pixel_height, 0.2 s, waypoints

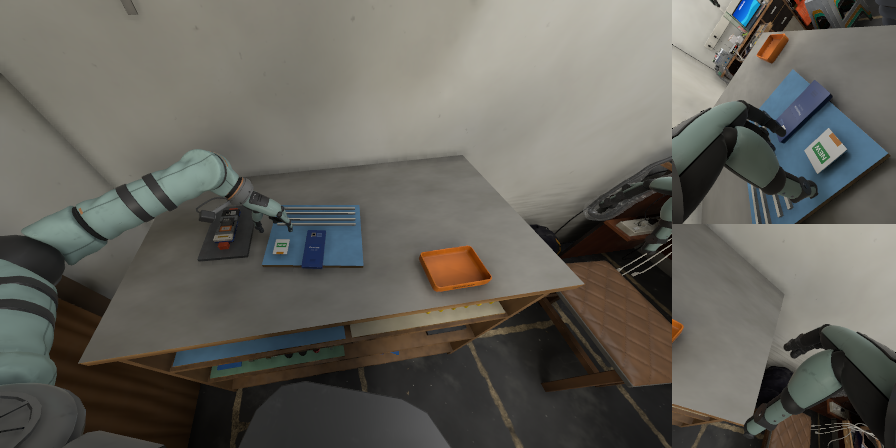R 482 291 247, 0 100 0, 15 0 99, 81, tips 13 -10 103, 18 89 104, 3 90 105. L -162 435 367, 2 100 3, -100 2 -1, 42, tips 13 -1 105, 13 -75 105, 6 -37 63. Base. Head 8 41. Camera 509, -2 75 66, 100 2 0

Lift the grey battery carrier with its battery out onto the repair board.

R627223217500500500500 L257225073499497501494t500497500i500502500m500501499 B500500500
